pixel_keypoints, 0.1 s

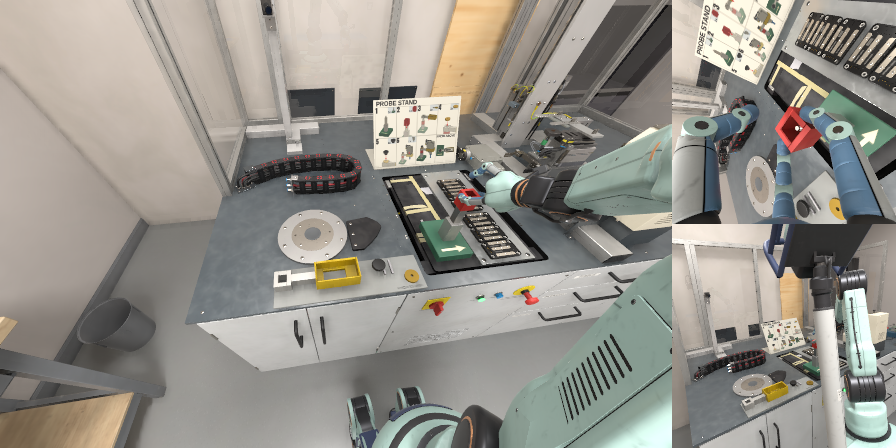R 384 -94 626, -11 -19 98, 7 98 19, 51, tips 0 -40 146, 26 15 153, -26 15 153. Base. Camera 1497, 0 -67 -74

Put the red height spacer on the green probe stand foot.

R671453506635435508634465503t500500500i488498497m511498497 B500500500
